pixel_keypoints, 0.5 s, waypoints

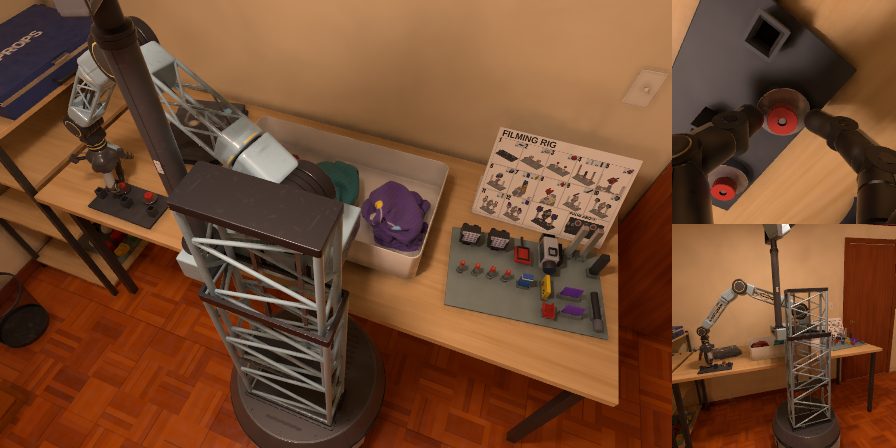R -761 -143 1537, 0 61 80, -18 -78 60, 35, tips 0 -30 176, 30 125 157, 0 28 178, -30 122 159. Base. Camera 1181, 0 -61 -79

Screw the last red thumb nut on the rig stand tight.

R271401500284449498286429502t500500500i500500500m500500500r500503497 B500500501
